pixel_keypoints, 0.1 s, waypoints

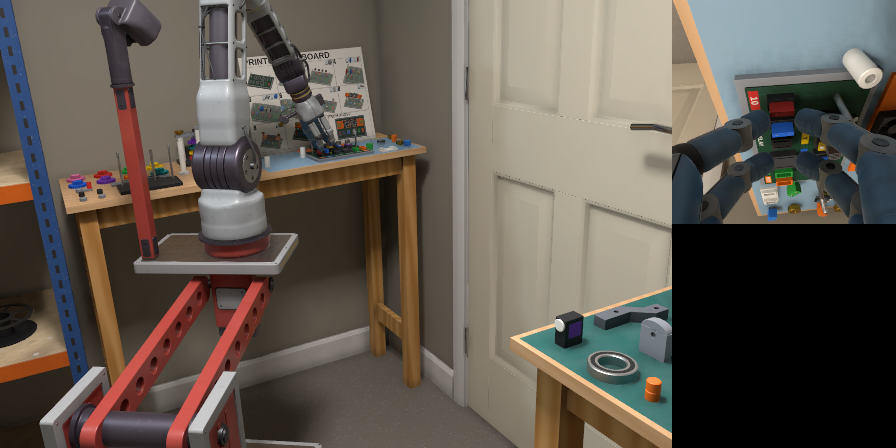R -38 -239 1892, 37 77 51, -43 -35 83, 17, tips 18 -17 147, 18 16 147, -18 16 146, -18 -16 147. Base. Camera 1272, -6 -95 -32

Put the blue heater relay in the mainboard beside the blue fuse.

R469316497489372495483367499t500500500i500501500m500501500r500499500 B500500500
